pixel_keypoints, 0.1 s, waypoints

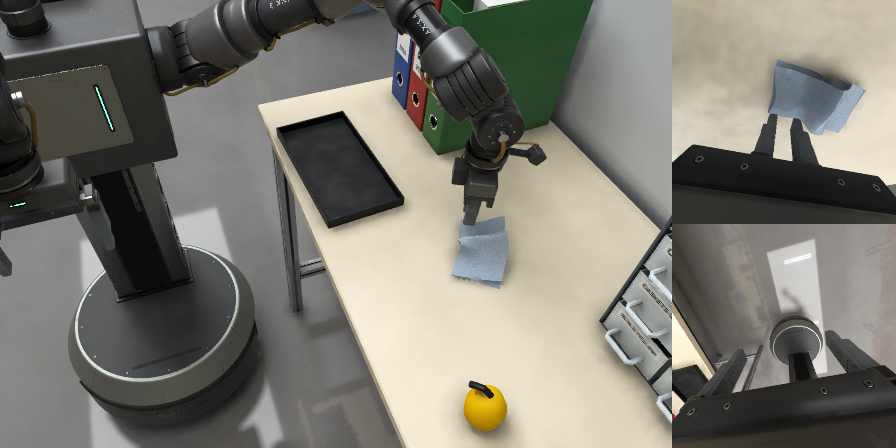R -342 33 664, 0 66 75, -94 25 -23, 110. L 241 -20 974, 0 67 74, -18 73 -66, 20. Camera 769, 0 -66 -75

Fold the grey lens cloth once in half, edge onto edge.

R178435499 L640433532628515531628491529
